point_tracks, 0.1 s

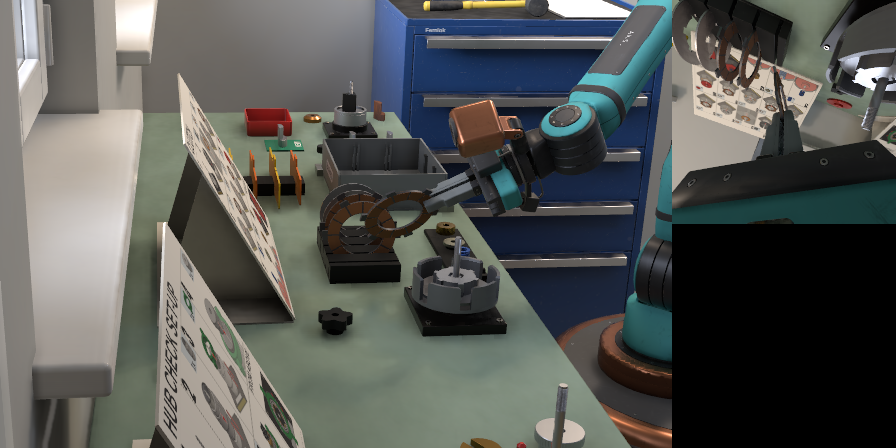R 140 -34 1648, -91 40 11, 28 78 -56, 3. Base. Camera 676, 3 -94 -34
0: (506.1, 166.8, 1.636)
1: (427.9, 193.6, 1.655)
2: (433.0, 205.8, 1.642)
base: (0.000, 0.000, 0.000)

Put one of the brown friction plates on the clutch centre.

0: (530.6, 173.8, 1.610)
1: (449.2, 195.4, 1.624)
2: (453.8, 208.1, 1.619)
